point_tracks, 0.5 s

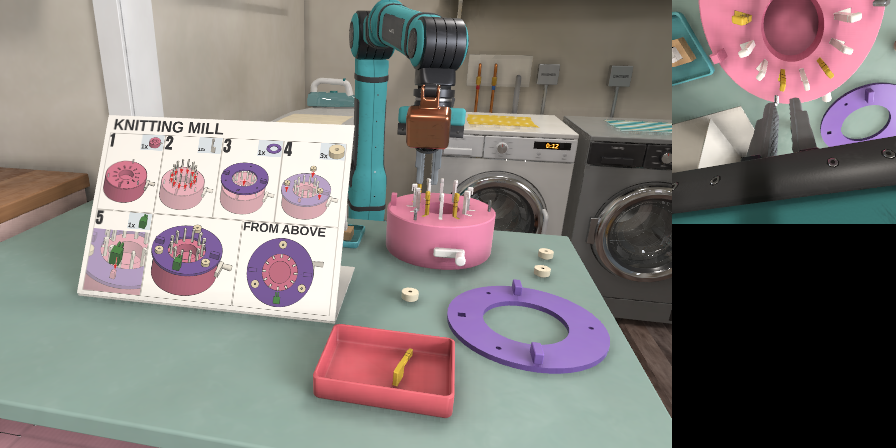R 162 -84 902, -3 97 25, 97 9 -23, 14. Camera 399, 1 -94 -35
0: (431.7, 106.9, 0.871)
1: (416.7, 175.4, 0.906)
2: (436.0, 176.7, 0.898)

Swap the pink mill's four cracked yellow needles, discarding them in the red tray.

0: (364.2, 115.6, 0.942)
1: (353.6, 177.7, 0.986)
2: (370.9, 178.9, 0.979)
